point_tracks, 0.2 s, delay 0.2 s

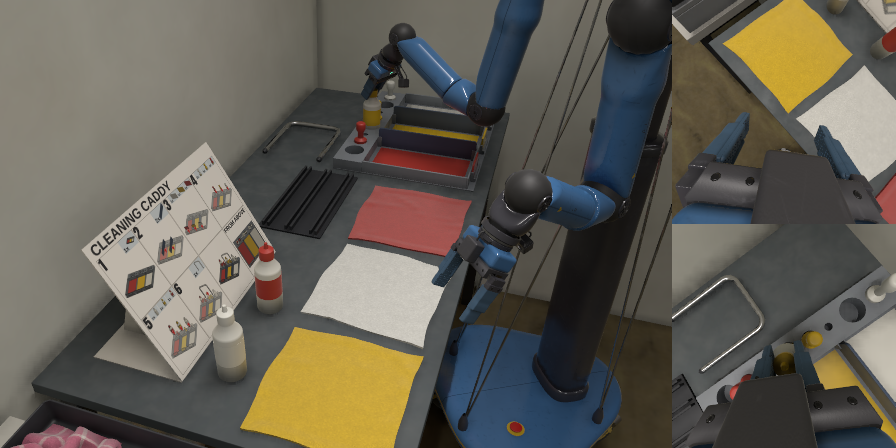R 104 -400 1925, -36 52 77, 70 -40 59, 29. L 209 129 1114, -47 81 34, -34 -53 78, 94. Base. Camera 1708, 0 -83 -56
0: (385.7, 62.8, 1.833)
1: (363.8, 93.5, 1.911)
2: (374.6, 89.1, 1.940)
10: (492.0, 241.6, 1.072)
11: (438.7, 277.1, 1.158)
12: (470.1, 317.2, 1.069)
base: (0.000, 0.000, 0.000)

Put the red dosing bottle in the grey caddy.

0: (385.7, 62.9, 1.833)
1: (360.8, 94.8, 1.904)
2: (377.4, 88.0, 1.948)
